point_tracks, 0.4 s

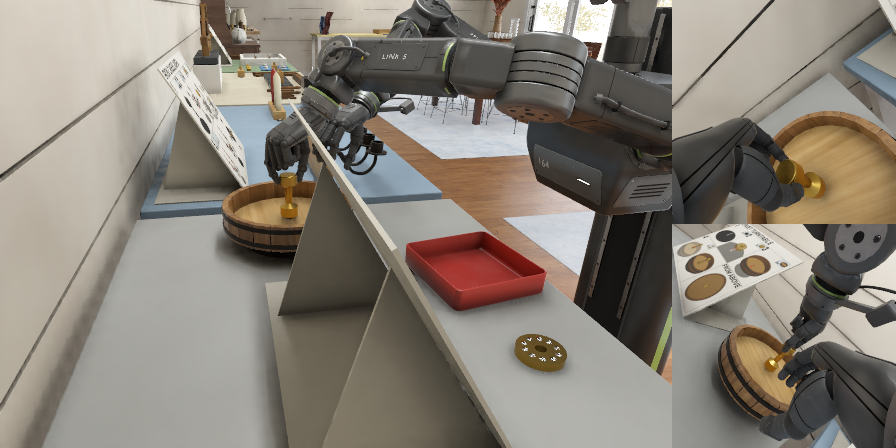R 5 -116 899, -22 96 14, -58 -2 -81, 44, tips 13 11 105, 18 67 106, 4 67 105, -11 68 102, -23 70 92. L -81 -79 799, -1 91 41, 91 -16 39, 15, tips 13 -20 104, 12 -57 105, 5 -38 52, -8 -35 48, -18 -35 43. Base. Camera 366, 1 -91 -41
0: (352.5, 96.8, 0.882)
1: (347.5, 163.0, 0.924)
2: (327.8, 158.9, 0.873)
3: (0.013, 0.011, 0.105)
4: (0.018, 0.067, 0.106)
5: (0.004, 0.067, 0.105)
6: (-0.011, 0.068, 0.102)
7: (-0.023, 0.070, 0.092)
10: (284.2, 102.6, 0.750)
11: (296.1, 174.5, 0.806)
12: (276.5, 177.0, 0.792)
13: (0.013, -0.020, 0.104)
14: (0.012, -0.057, 0.105)
15: (0.005, -0.038, 0.052)
16: (-0.008, -0.035, 0.048)
17: (-0.018, -0.035, 0.043)
base: (0.000, 0.000, 0.000)

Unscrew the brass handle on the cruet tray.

0: (352.6, 96.7, 0.881)
1: (347.6, 162.9, 0.924)
2: (327.9, 158.8, 0.872)
3: (0.012, 0.011, 0.105)
4: (0.018, 0.068, 0.105)
5: (0.004, 0.068, 0.105)
6: (-0.010, 0.067, 0.102)
10: (284.6, 100.2, 0.750)
11: (292.3, 172.9, 0.802)
12: (281.1, 174.5, 0.794)
13: (0.015, -0.039, 0.099)
14: (0.015, -0.039, 0.099)
15: (0.005, -0.037, 0.053)
